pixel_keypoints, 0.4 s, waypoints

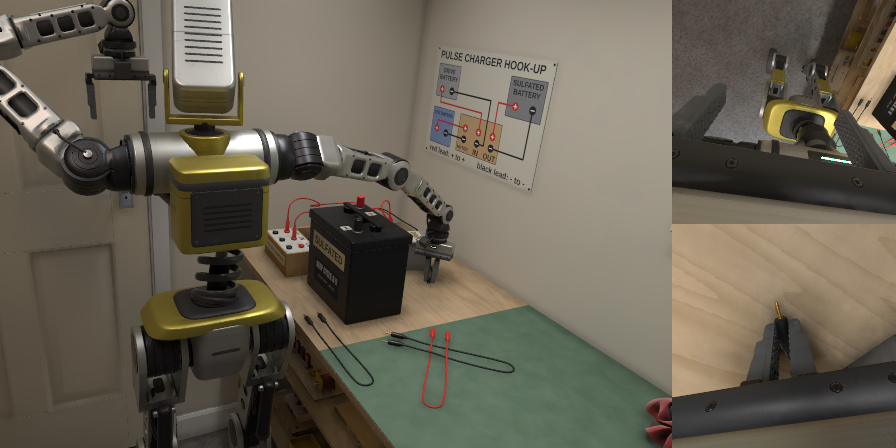R 291 167 1712, -11 96 26, -92 -20 34, 11. L -468 -245 1217, -7 93 35, 89 -10 45, 110. Base. Camera 754, 7 -93 -35

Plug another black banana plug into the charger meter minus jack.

R602461469599519472593518470
